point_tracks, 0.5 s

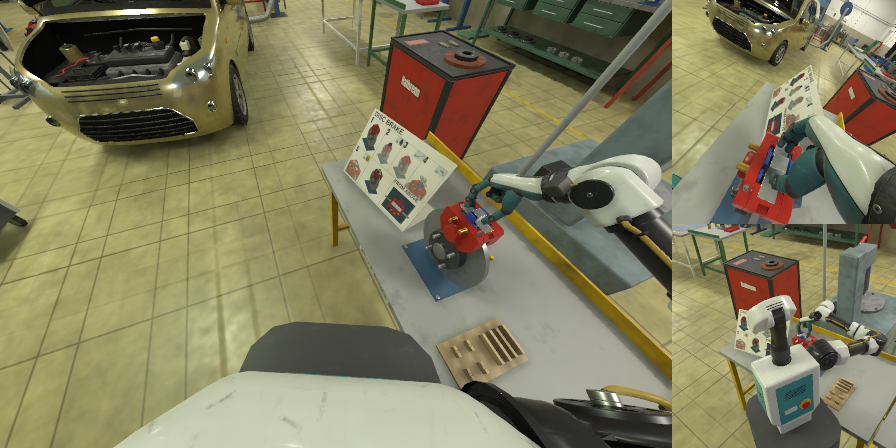R 353 -33 553, -25 60 76, -32 -79 52, 39, tips 15 19 124, 24 73 126, 6 73 125, -10 41 62, -22 40 56. Base. Camera 1478, 0 -58 -82
0: (520.7, 171.9, 0.463)
1: (486.0, 218.9, 0.538)
2: (470.5, 200.9, 0.569)
3: (0.015, 0.019, 0.124)
4: (0.024, 0.073, 0.126)
5: (0.006, 0.073, 0.125)
6: (-0.010, 0.041, 0.062)
7: (-0.022, 0.040, 0.056)
base: (0.000, 0.000, 0.000)

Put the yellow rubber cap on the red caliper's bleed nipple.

0: (547.4, 155.0, 0.437)
1: (508.5, 206.8, 0.513)
2: (491.0, 189.2, 0.544)
3: (0.015, 0.020, 0.125)
6: (-0.010, 0.041, 0.065)
7: (-0.022, 0.040, 0.058)
